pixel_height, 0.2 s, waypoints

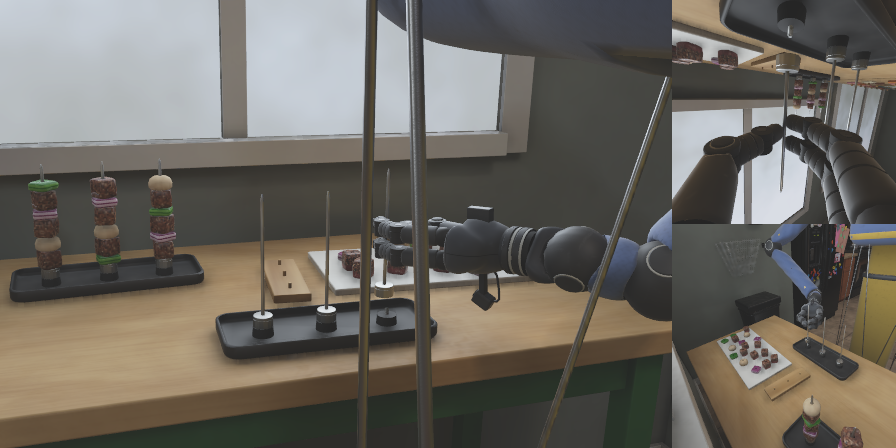R 81 272 968, -79 7 61, -61 0 -79, 0, tips 0 -12 176, 15 11 178, -15 11 178. Camera 414, 0 26 97, 100 -2 0

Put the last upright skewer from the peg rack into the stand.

R392240131501499501499t500507497i500494498m500495498
